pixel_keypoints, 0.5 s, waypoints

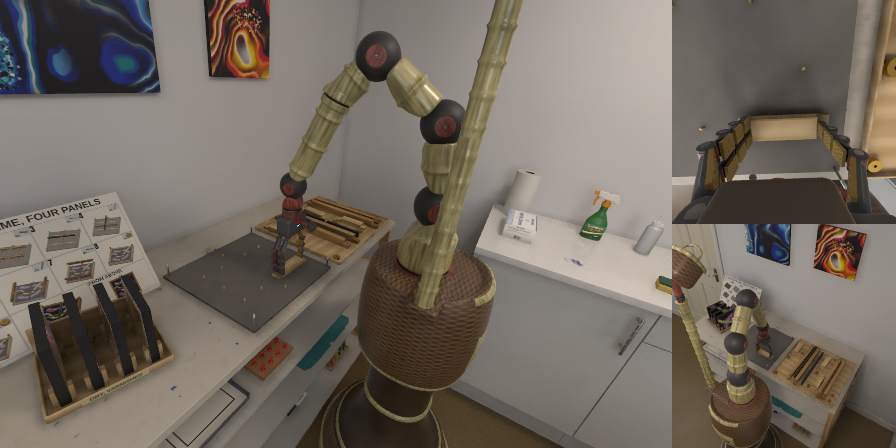R -157 130 1086, -10 89 44, 51 -33 79, 101. Base. Camera 1515, 10 -89 -45

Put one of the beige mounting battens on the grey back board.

R455511503441571498465545508 B500500500
